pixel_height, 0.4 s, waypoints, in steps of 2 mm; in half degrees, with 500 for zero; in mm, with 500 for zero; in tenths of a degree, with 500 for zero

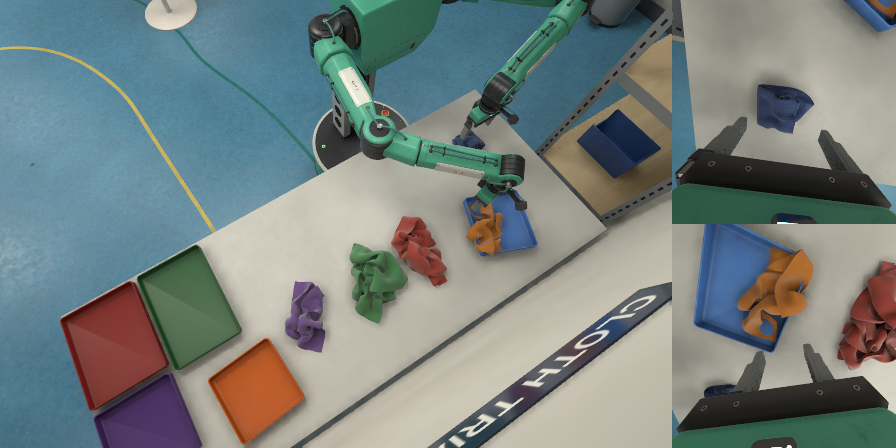R 461 1084 483, 0 100 0, -74 0 -67, 56. L 489 1108 781, 0 100 0, -84 0 -54, 105. Base. Camera 2015, -1 94 35, 100 1 0

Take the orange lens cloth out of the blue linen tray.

R485206455500452500500 L474129446500499500497 B500500500
